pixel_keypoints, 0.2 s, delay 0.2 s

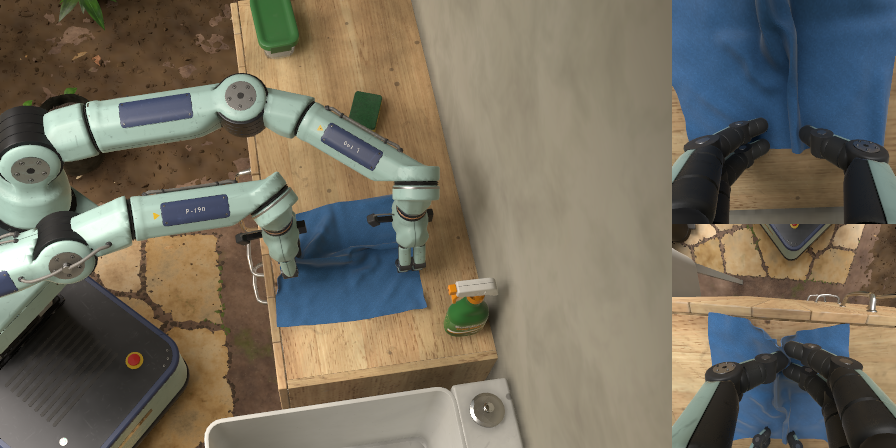R -95 68 1775, 8 40 91, -16 -90 41, 0, tips 0 -6 173, 15 9 176, -15 9 176. L 146 50 1836, -1 45 89, -15 -88 44, 38, tips 0 31 175, 15 -30 177, -15 -30 177. Camera 2509, 1 -44 -90

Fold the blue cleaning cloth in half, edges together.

R445514500t500520489i500481491m500482492 L572496502565524498569544505t500486498i500513498m500513498
